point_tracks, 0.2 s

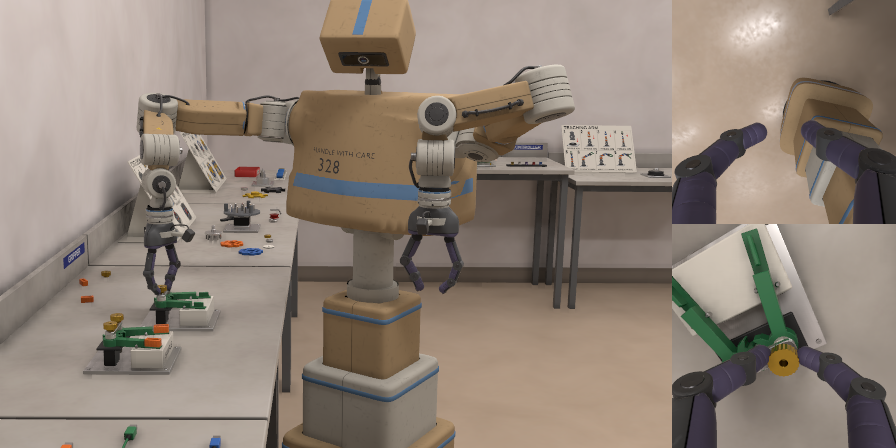R -389 140 1897, -1 98 19, -45 17 -88, 19, tips 0 -18 145, 0 18 147. L 176 111 1564, -1 98 20, -95 -7 32, 27, tips 0 22 146, 0 -22 146. Base. Camera 602, 1 -98 -20
0: (159.4, 232.9, 1.874)
1: (166.8, 283.5, 1.914)
2: (155.6, 287.6, 1.880)
3: (0.000, -0.018, 0.145)
4: (0.000, 0.018, 0.147)
10: (432.6, 219.5, 1.540)
11: (418.1, 282.2, 1.571)
12: (443.3, 284.6, 1.556)
13: (0.000, 0.022, 0.146)
14: (0.000, -0.022, 0.146)
base: (0.000, 0.000, 0.000)

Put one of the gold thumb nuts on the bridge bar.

0: (158.6, 232.9, 1.874)
1: (164.9, 284.4, 1.906)
2: (155.7, 286.5, 1.888)
3: (0.000, -0.011, 0.142)
4: (0.000, 0.006, 0.143)
10: (432.5, 219.3, 1.539)
11: (417.9, 282.0, 1.571)
12: (443.3, 284.4, 1.556)
13: (0.000, 0.023, 0.146)
